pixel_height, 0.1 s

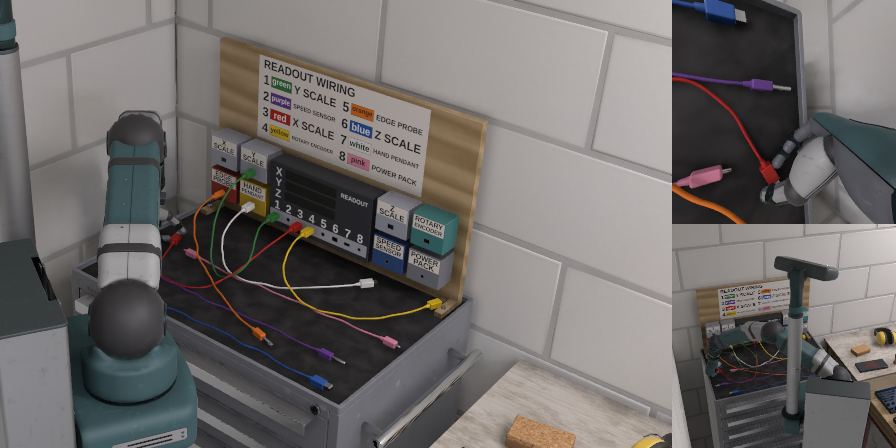R -294 1111 1925, 58 78 25, -81 57 10, 18, tips 12 8 124, 20 43 118, 5 40 64. Base. Camera 1118, 3 48 88, 100 -6 0

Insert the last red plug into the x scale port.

R167236008505514505501t500500500i500500500m500500501 B500500500
